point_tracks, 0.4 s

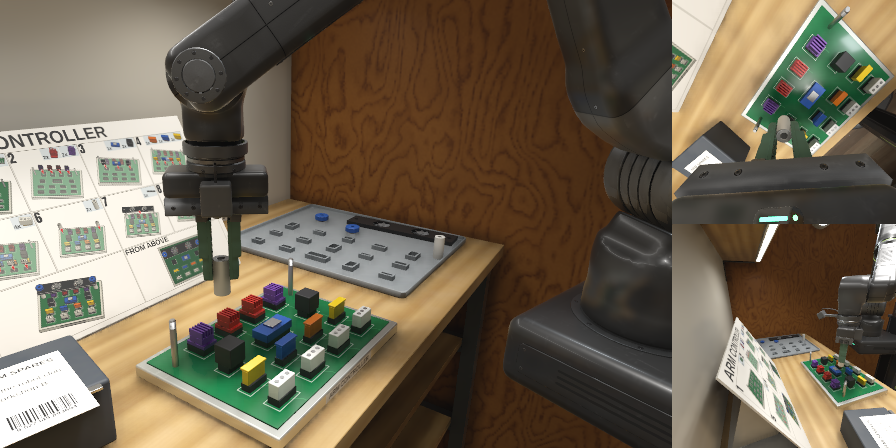R -137 52 582, -3 95 32, 98 -3 19, 18. Base. Camera 375, 4 -95 -32
0: (215.6, 168.0, 0.543)
1: (203.7, 267.6, 0.578)
2: (236.7, 266.1, 0.585)
base: (0.000, 0.000, 0.000)

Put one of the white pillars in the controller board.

0: (163.0, 181.6, 0.514)
1: (161.6, 285.3, 0.550)
2: (180.0, 284.7, 0.553)
